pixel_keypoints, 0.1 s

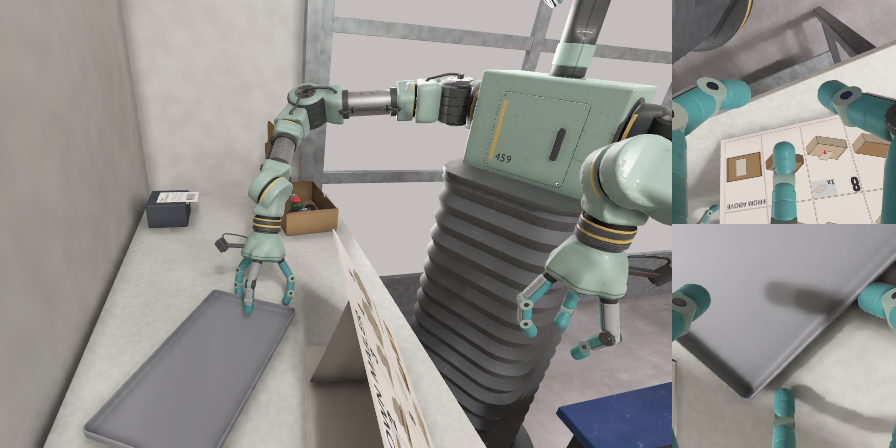R -169 163 809, -13 99 9, 11 -8 99, 107, tips 0 -61 147, 54 30 147, -53 31 147. L 316 154 530, -8 89 45, 36 45 -82, 52, tips 0 34 147, 30 -17 147, -30 -17 147. Base. Camera 549, 8 -89 -44

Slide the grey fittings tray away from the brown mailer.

R429520493409617475434589509t500486500i515508499m488507500 L751553500742688497697632504t500500500i500500500m500500500 B500500500
